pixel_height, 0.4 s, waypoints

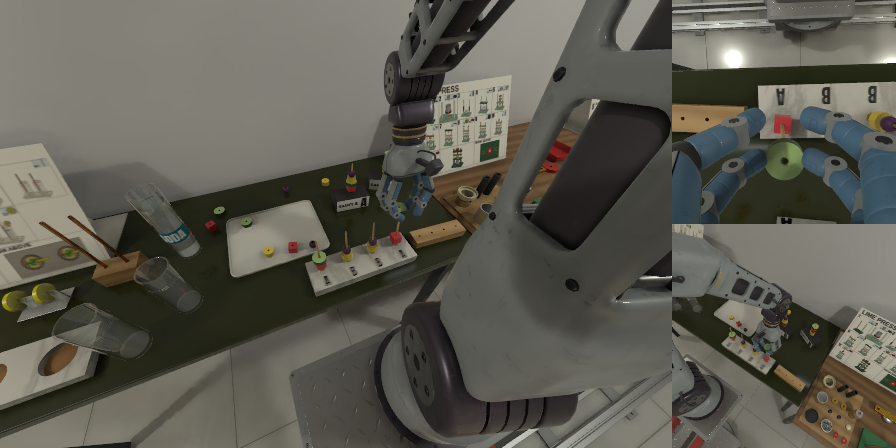R 154 355 361, 12 96 -24, -93 2 -36, 25, tips 18 -21 147, 18 20 147, -18 21 147, -18 -22 147. Base. Head -21 48. Camera 519, 0 75 66, 100 0 0

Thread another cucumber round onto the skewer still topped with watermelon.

R404213155497500496499t500500499i500499499m500490497r500510497 B500500500
